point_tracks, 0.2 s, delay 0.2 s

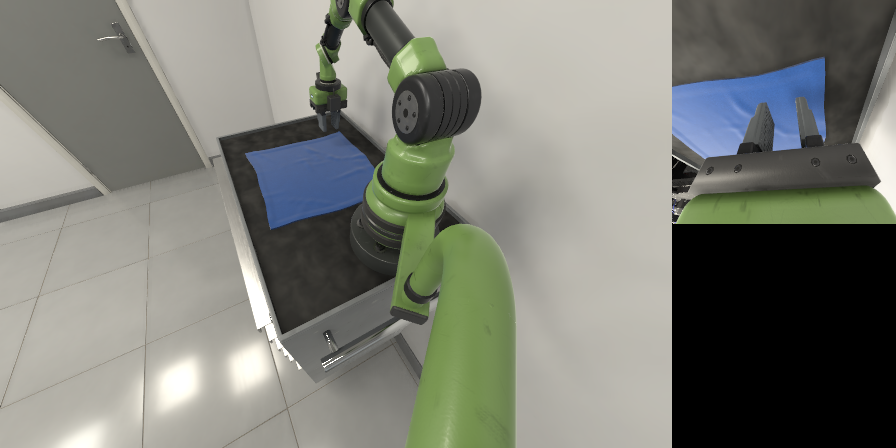R -22 -306 686, -1 63 77, 91 -32 28, 30. Camera 401, 0 -63 -78
0: (327.1, 78.7, 0.593)
1: (320.2, 124.7, 0.679)
2: (335.2, 121.4, 0.693)

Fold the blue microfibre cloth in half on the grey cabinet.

0: (341.4, 76.9, 0.619)
1: (332.6, 120.8, 0.708)
2: (346.8, 117.7, 0.721)
